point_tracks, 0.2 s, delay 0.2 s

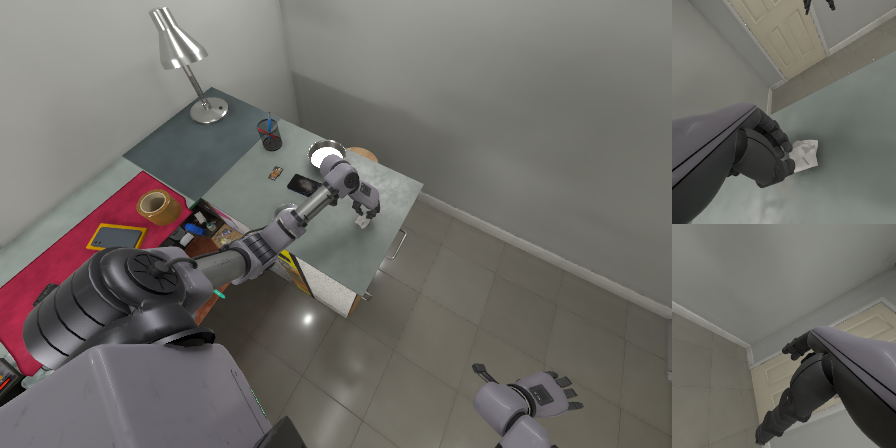R 520 429 624, 51 56 66, 82 -54 -18, 96, tips 15 -12 123, 26 105 124, 5 106 125, -16 106 122, -40 102 103. L 99 -36 843, 2 43 90, -97 -22 12, 8, tips 16 -37 123, 22 -61 125, 5 -60 125, -11 -40 66, -27 -37 59. Base. Camera 967, 0 -44 -90
0: (537.5, 382.4, 0.546)
1: (514.0, 397.2, 0.635)
2: (557.6, 378.8, 0.614)
3: (0.015, -0.012, 0.123)
4: (0.026, 0.105, 0.124)
5: (0.005, 0.106, 0.125)
6: (-0.016, 0.106, 0.122)
7: (-0.040, 0.102, 0.103)
10: (366.8, 194.3, 0.735)
11: (359.4, 211.9, 0.845)
12: (367.4, 213.6, 0.841)
13: (0.016, -0.037, 0.123)
14: (0.022, -0.061, 0.125)
15: (0.005, -0.060, 0.125)
16: (-0.011, -0.040, 0.066)
17: (-0.027, -0.037, 0.059)
base: (0.000, 0.000, 0.000)

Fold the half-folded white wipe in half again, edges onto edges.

0: (537.5, 382.5, 0.546)
1: (514.0, 397.3, 0.635)
2: (557.6, 378.9, 0.614)
10: (366.8, 197.0, 0.746)
11: (359.6, 213.9, 0.856)
12: (367.3, 215.6, 0.853)
13: (0.015, -0.034, 0.125)
14: (0.022, -0.060, 0.125)
17: (-0.027, -0.038, 0.059)
